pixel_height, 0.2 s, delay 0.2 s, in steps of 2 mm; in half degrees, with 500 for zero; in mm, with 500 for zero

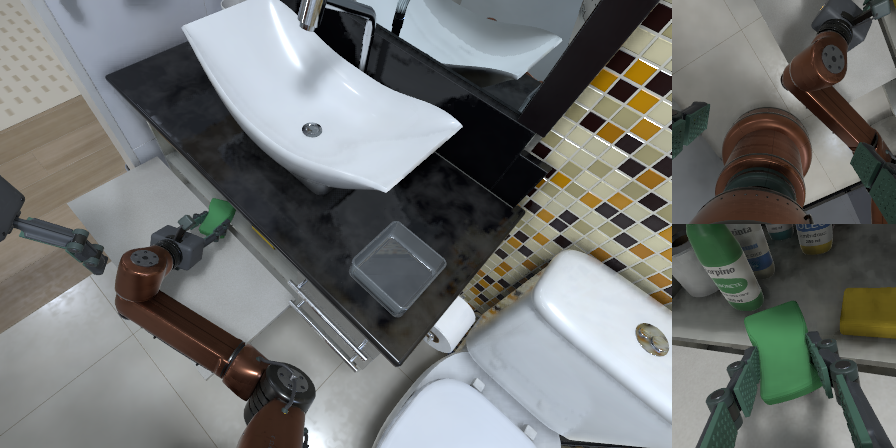R -244 800 460, 25 58 78, 94 4 -33, 49. L -354 470 191, 0 100 0, 100 0 1, 138. Camera 1390, 8 86 51, 100 -9 0

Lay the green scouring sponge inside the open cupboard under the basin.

R214220294500501500498 L044265459500500500500
